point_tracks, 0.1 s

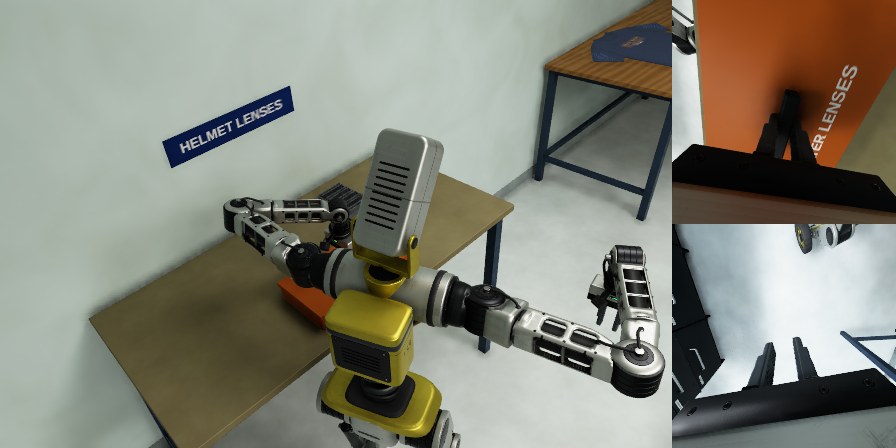R 670 243 1302, 11 79 61, -77 -31 55, 25. L 29 124 1697, 12 78 61, -66 -40 64, 18. Base. Camera 1215, -11 -79 -61
0: (617.4, 286.7, 1.229)
1: (616.8, 325.4, 1.290)
2: (597.4, 317.7, 1.314)
10: (340.0, 232.7, 1.624)
11: (340.2, 259.0, 1.709)
12: (348.0, 264.2, 1.685)
base: (0.000, 0.000, 0.000)

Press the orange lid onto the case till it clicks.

0: (616.9, 286.0, 1.230)
1: (616.4, 324.8, 1.290)
2: (597.1, 317.1, 1.315)
10: (339.6, 234.3, 1.628)
11: (341.5, 261.7, 1.707)
12: (345.7, 264.5, 1.694)
